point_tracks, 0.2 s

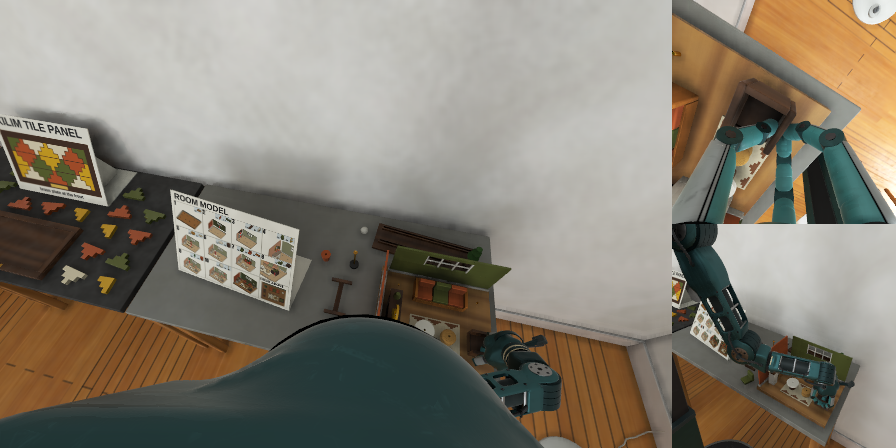R 405 363 780, 1 50 87, -22 85 -48, 4, tips 0 -17 154, 6 4 149, -6 4 149. Base. Camera 922, 0 -55 -83
0: (506.3, 351.5, 0.676)
1: (483.8, 351.5, 0.786)
2: (484.0, 361.0, 0.774)
3: (0.000, -0.017, 0.154)
4: (0.006, 0.004, 0.149)
5: (-0.006, 0.004, 0.149)
base: (0.000, 0.000, 0.000)

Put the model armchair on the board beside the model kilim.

0: (505.9, 351.7, 0.679)
1: (483.6, 352.8, 0.787)
2: (483.8, 360.6, 0.778)
3: (0.000, 0.004, 0.143)
4: (-0.007, -0.004, 0.140)
5: (0.008, -0.004, 0.140)
